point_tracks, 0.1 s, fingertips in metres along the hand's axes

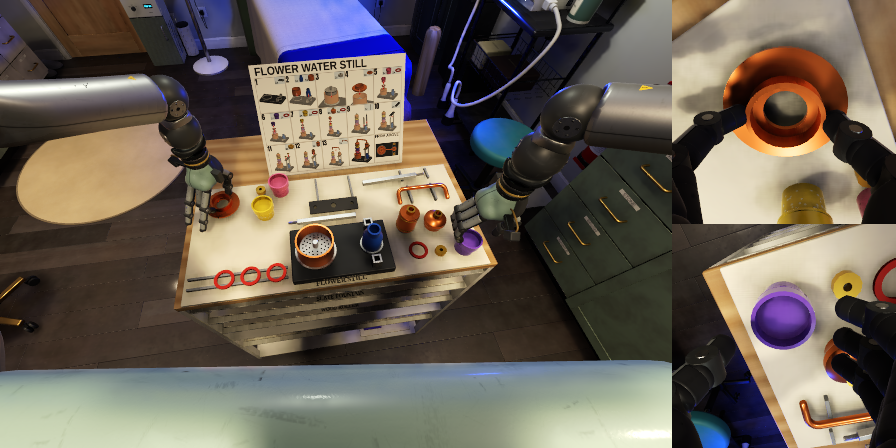R 330 14 652, 0 54 84, -100 -5 3, 69, tips 0 -44 145, 23 43 146, 0 43 146, -23 43 147. L -319 -67 773, -1 54 84, 43 -76 49, 51, tips 0 36 145, 23 -95 135, 0 -32 146, -23 -95 136. Base. Head -1 57. Camera 1518, 0 -54 -84
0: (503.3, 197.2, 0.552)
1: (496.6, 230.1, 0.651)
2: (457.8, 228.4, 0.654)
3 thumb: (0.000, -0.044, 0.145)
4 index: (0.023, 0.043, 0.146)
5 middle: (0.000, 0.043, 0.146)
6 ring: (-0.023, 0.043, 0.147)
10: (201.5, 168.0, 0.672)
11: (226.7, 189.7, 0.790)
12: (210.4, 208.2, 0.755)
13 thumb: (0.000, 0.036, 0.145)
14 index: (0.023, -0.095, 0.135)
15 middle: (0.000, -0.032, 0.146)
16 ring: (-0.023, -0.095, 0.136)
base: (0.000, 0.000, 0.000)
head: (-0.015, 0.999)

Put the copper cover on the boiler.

0: (503.4, 197.3, 0.551)
1: (496.8, 230.2, 0.651)
2: (457.7, 228.4, 0.653)
3 thumb: (0.000, -0.045, 0.145)
10: (199.8, 164.6, 0.654)
11: (224.6, 189.3, 0.769)
12: (211.1, 204.1, 0.742)
13 thumb: (0.000, 0.019, 0.141)
14 index: (0.023, -0.088, 0.140)
15 middle: (0.000, -0.007, 0.139)
16 ring: (-0.023, -0.088, 0.140)
head: (-0.016, 0.997)
